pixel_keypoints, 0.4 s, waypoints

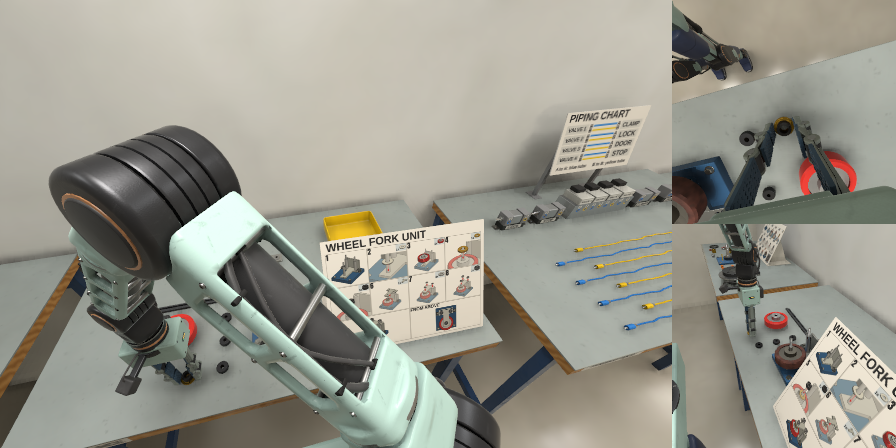R -344 343 632, 0 75 66, -97 15 -17, 32. Base. Camera 715, 0 -75 -66

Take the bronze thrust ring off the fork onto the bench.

R331693522368721521337731517 B500500500
